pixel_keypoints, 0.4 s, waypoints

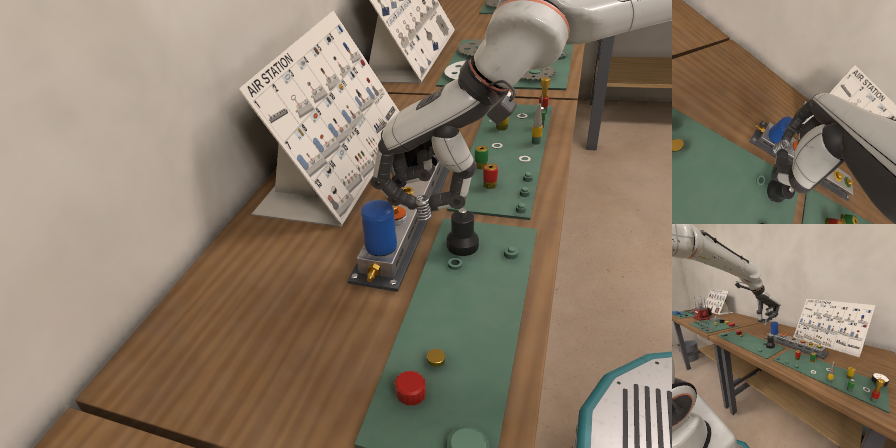R 127 -23 818, 14 81 58, -92 -11 37, 6, tips 24 46 154, 26 83 157, 9 64 89, -14 61 80, -31 59 72. Base. Camera 598, -13 -80 -58

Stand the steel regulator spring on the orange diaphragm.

R553308571565416568553414565t501508497i501491496m500500500r500500500l501500500 B500500500
